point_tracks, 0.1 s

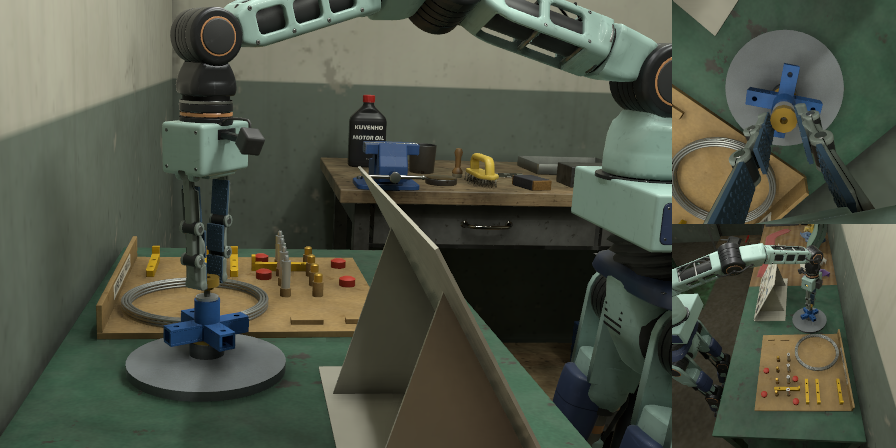R -160 55 989, -3 98 21, -47 17 -86, 28. Base. Camera 1249, 4 -98 -21
0: (205.5, 171.3, 0.964)
1: (217.3, 263.1, 1.010)
2: (193.7, 271.6, 0.969)
base: (0.000, 0.000, 0.000)

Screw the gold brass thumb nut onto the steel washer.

0: (205.6, 172.2, 0.964)
1: (215.1, 264.7, 1.006)
2: (196.2, 271.5, 0.973)
